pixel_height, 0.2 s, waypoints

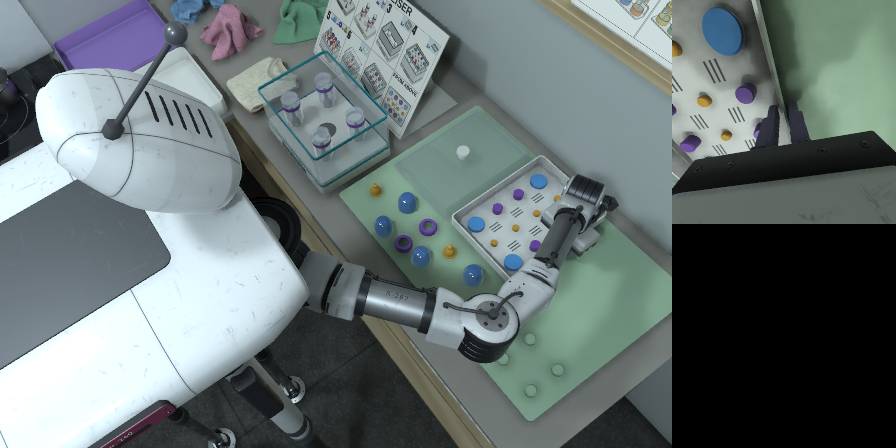R 347 1227 607, 1 100 0, 57 0 -82, 15. Base. Camera 1261, -11 86 50, 99 12 0

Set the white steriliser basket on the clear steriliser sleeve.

R559248033500500500485 B500500500
